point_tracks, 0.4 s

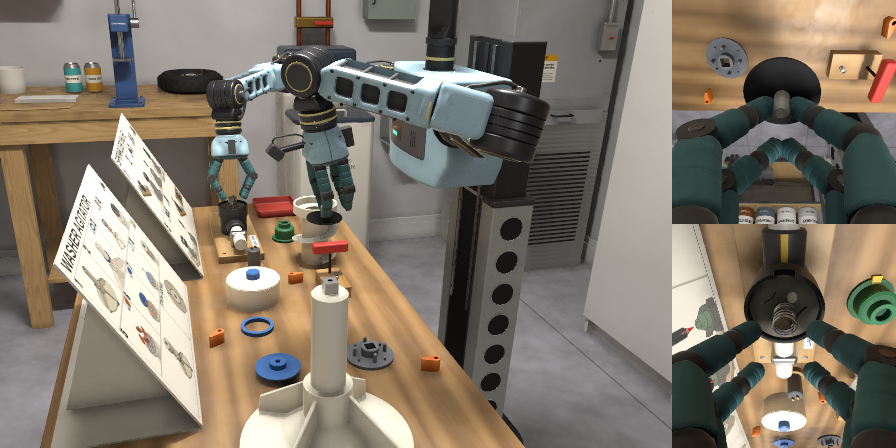R -237 -71 1391, 4 98 17, 96 -9 27, 32, tips 18 -24 131, 19 24 131, -19 23 131, -19 -24 131. L -1 -33 1006, 18 89 41, -27 -36 89, 7, tips 19 10 130, 19 -14 131, -19 -7 130, -19 4 130. Base. Camera 568, 2 -93 -37
0: (228.2, 139.4, 1.370)
1: (220.4, 192.9, 1.384)
2: (243.2, 191.3, 1.398)
3: (0.018, -0.024, 0.131)
4: (0.019, 0.024, 0.131)
5: (-0.019, 0.023, 0.131)
6: (-0.019, -0.024, 0.131)
10: (320.6, 133.9, 0.956)
11: (332.0, 200.4, 1.018)
12: (336.4, 205.7, 0.993)
13: (0.019, 0.010, 0.130)
14: (0.019, -0.014, 0.131)
15: (-0.019, -0.007, 0.130)
16: (-0.019, 0.004, 0.130)
base: (0.000, 0.000, 0.000)

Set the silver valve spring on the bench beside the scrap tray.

0: (228.6, 145.0, 1.375)
1: (220.6, 198.3, 1.389)
2: (243.6, 196.6, 1.403)
4: (0.019, 0.025, 0.131)
5: (-0.019, 0.024, 0.131)
10: (320.6, 133.9, 0.956)
11: (332.5, 201.0, 1.014)
12: (335.8, 205.0, 0.997)
13: (0.019, 0.004, 0.128)
14: (0.019, -0.004, 0.127)
15: (-0.019, 0.001, 0.126)
16: (-0.019, -0.004, 0.126)
